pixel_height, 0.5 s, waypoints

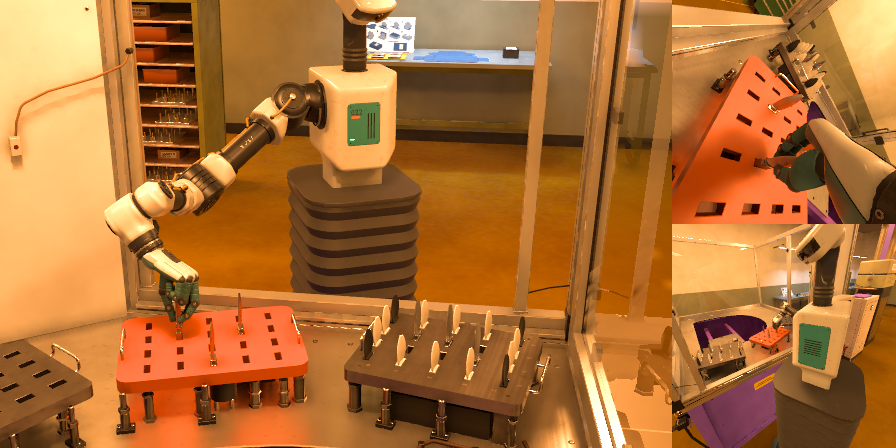R -316 735 1452, -3 96 -29, 99 0 -11, 2, tips 15 37 124, 23 53 125, 6 54 125, -10 40 58, -21 39 53. Base. Camera 879, 0 35 94, 100 0 0

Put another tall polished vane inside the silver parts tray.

R187268245500500500498t502513496i499493497m500493497r500502498l500502498
